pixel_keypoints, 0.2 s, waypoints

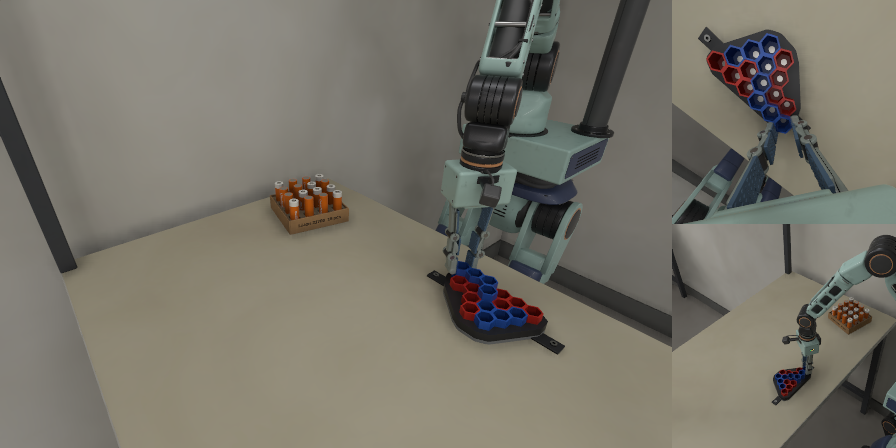R 227 65 702, 0 87 49, -99 8 -13, 25. Base. Camera 462, 0 -87 -50

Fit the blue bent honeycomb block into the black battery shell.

R635467504633554503614556504 B500500500
